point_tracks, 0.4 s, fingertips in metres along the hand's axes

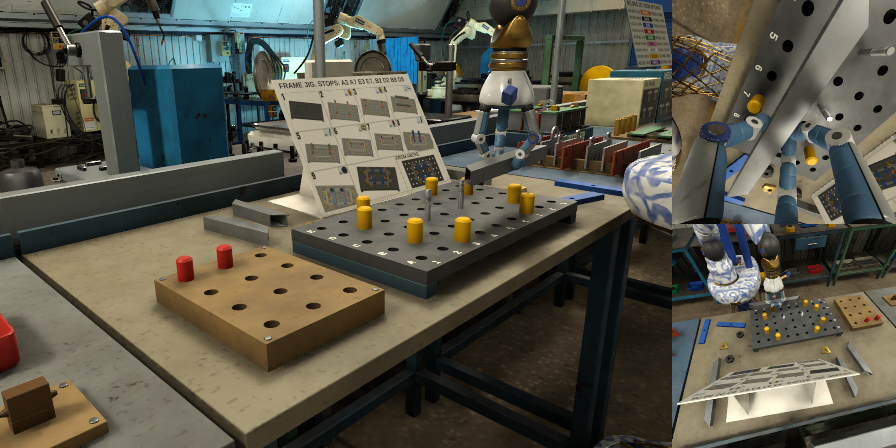R 286 -110 912, 2 95 30, -71 -19 68, 16, tips 0 -26 146, 7 9 142, -5 9 142. Base. Camera 298, -2 -96 -29
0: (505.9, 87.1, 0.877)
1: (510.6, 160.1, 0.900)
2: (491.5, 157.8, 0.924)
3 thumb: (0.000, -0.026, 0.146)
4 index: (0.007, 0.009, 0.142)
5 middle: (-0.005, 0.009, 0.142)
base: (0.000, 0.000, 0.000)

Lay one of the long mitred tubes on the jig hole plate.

0: (489.8, 90.2, 0.832)
1: (491.0, 166.3, 0.861)
2: (479.5, 164.7, 0.875)
3 thumb: (0.000, -0.002, 0.135)
4 index: (-0.007, -0.005, 0.130)
5 middle: (0.010, -0.006, 0.129)
